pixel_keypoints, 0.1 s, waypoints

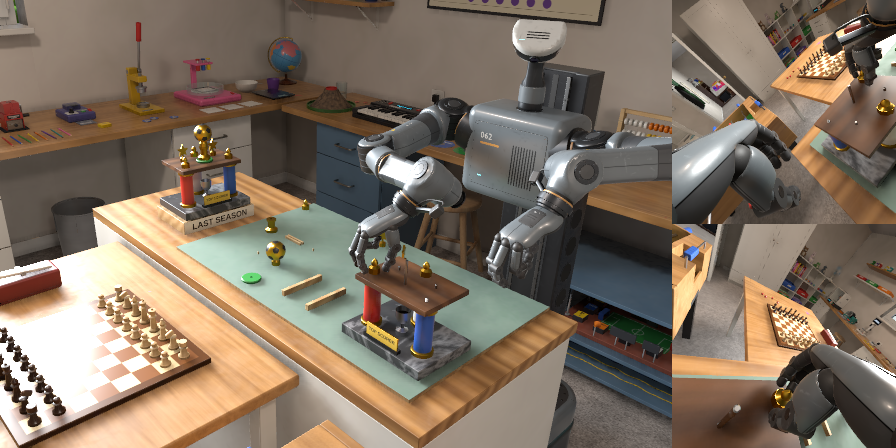R 84 89 1338, -5 93 37, -99 0 -13, 30, tips 16 23 124, 26 70 125, 6 70 125, -13 40 66. L 325 94 1157, -2 91 41, 88 -17 43, 35, tips 17 -21 123, 26 -72 124, 6 -72 124, -13 -40 66. Base. Camera 799, 2 -91 -40

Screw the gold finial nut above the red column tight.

R542483500550560501524560500t500500500i500500500m500500500r500500500 L682485500683569499662577501t500500500i500500501m500499500r500500499 B500500500
